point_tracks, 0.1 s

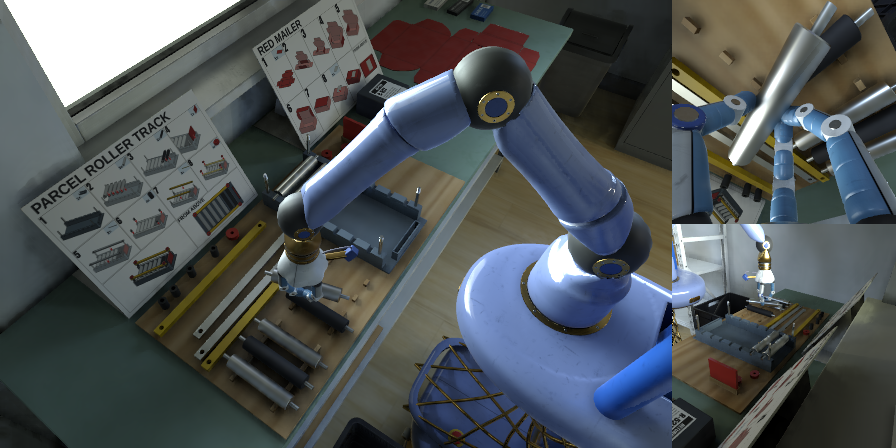R -64 133 925, -4 58 81, -31 77 -56, 16, tips 0 -36 146, 5 3 145, -5 3 145. Base. Camera 900, 0 -61 -79
0: (301.8, 258.7, 0.827)
1: (306.2, 282.2, 0.935)
2: (300.0, 297.4, 0.915)
3: (0.000, -0.036, 0.146)
4: (0.005, 0.003, 0.145)
5: (-0.005, 0.003, 0.145)
base: (0.000, 0.000, 0.000)

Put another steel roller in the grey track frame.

0: (310.6, 233.9, 0.847)
1: (310.2, 255.3, 0.960)
2: (307.4, 275.6, 0.934)
3: (0.000, -0.009, 0.135)
4: (-0.024, -0.014, 0.118)
5: (0.024, -0.014, 0.118)
